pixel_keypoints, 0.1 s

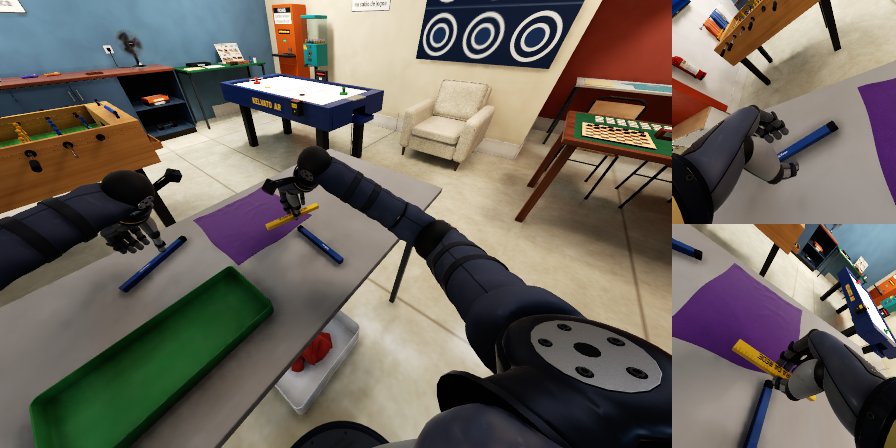R -127 -33 658, -2 73 68, -64 -53 56, 14, tips 15 31 124, 21 61 126, 4 60 126, -12 60 122, -28 56 109. L -471 54 572, 0 75 66, 95 20 -23, 45, tips 15 -17 124, 21 -77 125, 4 -77 126, -12 -78 122, -27 -80 109. Base. Camera 488, 0 -75 -66

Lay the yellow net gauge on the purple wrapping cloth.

R434425525442479531438475517t500516495i499490497m500495498r500499499l500500500 L285483518324541514303532517t500501500i500500500m500500500r500500500 B500500500
